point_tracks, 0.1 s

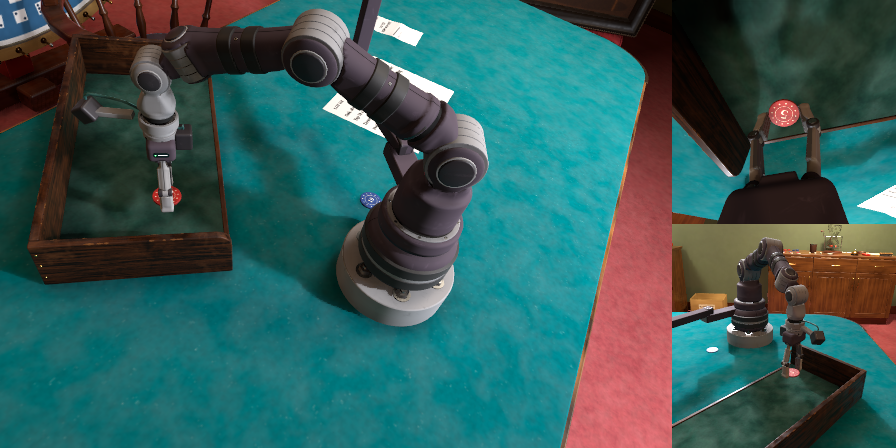R -238 -48 655, -19 64 74, -23 -77 60, 38. Camera 568, 20 -64 -74
0: (157.8, 119.5, 0.565)
1: (165.7, 203.6, 0.637)
2: (165.0, 173.9, 0.672)

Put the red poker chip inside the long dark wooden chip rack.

0: (158.5, 140.1, 0.592)
1: (165.5, 216.0, 0.667)
2: (164.9, 191.6, 0.695)
